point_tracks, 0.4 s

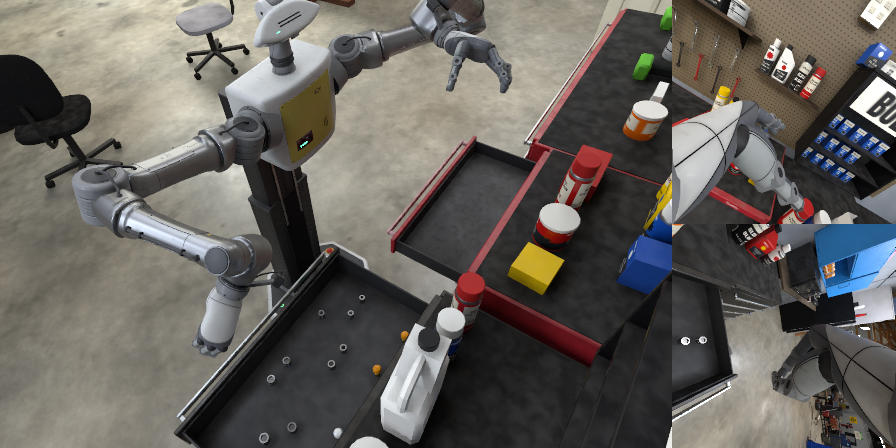R -266 252 910, -50 51 70, -9 78 -62, 0, tips 17 41 134, 17 61 135, 7 48 69, -11 45 62. L 321 -320 982, -5 96 -27, -99 -1 16, 104, tips 9 9 133, 25 -111 135, 6 -111 135, -11 -112 131. Camera 1250, -8 -63 -77
0: (226.9, 323.3, 0.826)
1: (209.6, 338.5, 0.917)
2: (207.1, 347.6, 0.904)
3: (0.017, 0.041, 0.134)
4: (0.017, 0.061, 0.135)
5: (0.007, 0.048, 0.069)
6: (-0.011, 0.045, 0.062)
10: (475.0, 37.3, 1.014)
11: (448.7, 83.1, 0.992)
12: (505.2, 81.0, 0.973)
13: (0.009, 0.009, 0.133)
14: (0.025, -0.111, 0.135)
15: (0.006, -0.111, 0.135)
16: (-0.011, -0.112, 0.131)

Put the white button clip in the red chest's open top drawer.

0: (265.5, 298.2, 0.880)
1: (243.6, 322.7, 0.959)
2: (244.1, 330.9, 0.946)
3: (0.015, 0.048, 0.132)
4: (0.018, 0.054, 0.133)
5: (0.007, 0.048, 0.070)
6: (-0.010, 0.045, 0.063)
10: (474.9, 46.9, 1.089)
11: (453.6, 91.5, 1.078)
12: (493.9, 90.4, 1.056)
13: (0.012, -0.008, 0.134)
14: (0.025, -0.099, 0.135)
15: (0.006, -0.094, 0.135)
16: (-0.011, -0.095, 0.131)
